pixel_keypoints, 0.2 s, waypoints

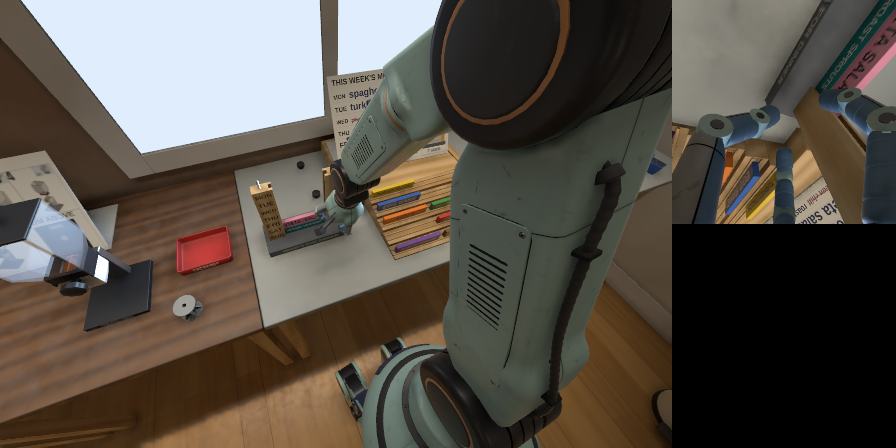R 10 -7 711, -10 35 93, -33 -90 30, 50, tips 0 -13 146, 37 21 147, -37 22 146. Base. Camera 692, 0 -57 -82

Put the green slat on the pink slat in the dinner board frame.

R529462517525503517518475513t500500500i500500500m499500500 B500500500
